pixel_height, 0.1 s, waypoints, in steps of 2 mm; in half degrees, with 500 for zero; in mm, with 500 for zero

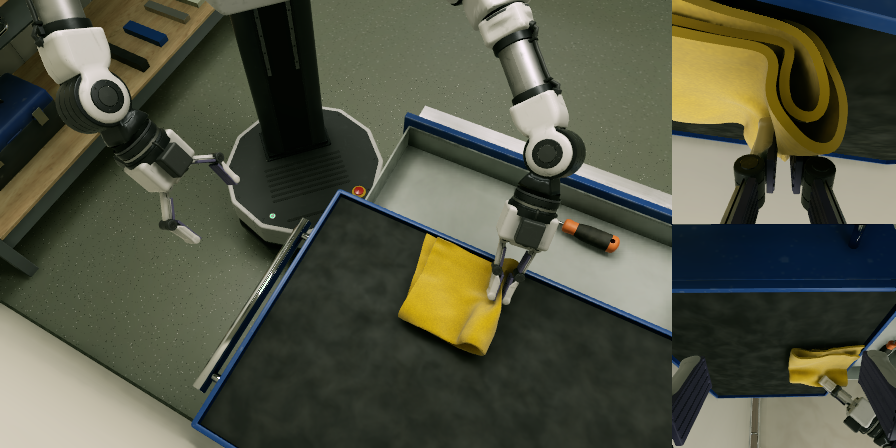R -211 650 383, 50 83 -24, 43 0 90, 96. L 210 754 291, -28 70 -65, 94 8 -32, 8. Camera 1766, -5 88 48, 100 5 0

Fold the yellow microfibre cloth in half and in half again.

R233213552500499500500 L498290506500500500498
